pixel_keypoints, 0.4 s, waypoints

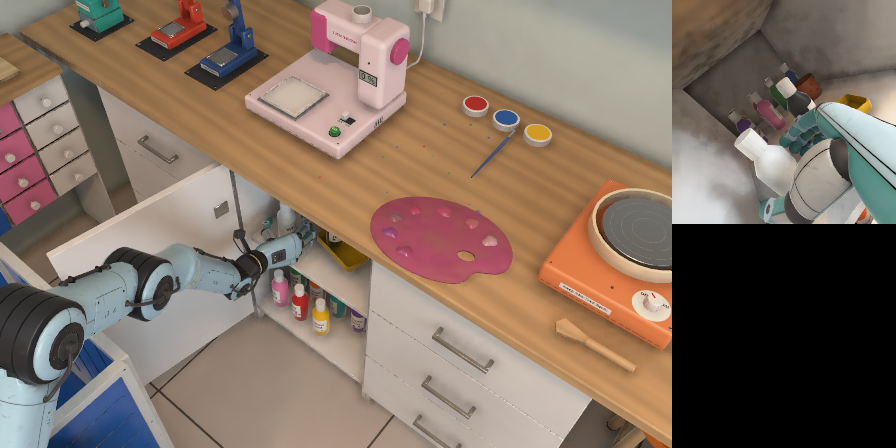R -132 -6 1702, -2 -53 85, 100 -1 1, 74, tips 17 10 148, 25 102 149, 5 102 149, -15 102 145, -33 105 130. Camera 1365, 0 -65 -76

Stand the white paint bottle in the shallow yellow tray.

R448533500437495500464495500t501512500i500488500m500488500r500488500l500486500
